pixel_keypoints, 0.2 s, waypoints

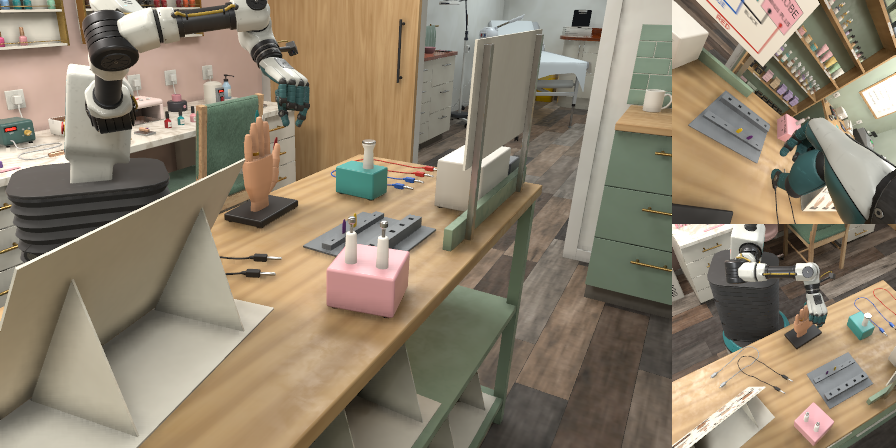R -96 -228 1235, -2 99 17, 77 13 -63, 11, tips 15 28 124, 15 66 125, 7 43 74, -10 40 66, -21 39 60. Base. Camera 503, 1 -93 -38

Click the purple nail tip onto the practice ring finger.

R473285489468368485476369488t500500500i500500500m500500499r500500500l500500500 B500500500
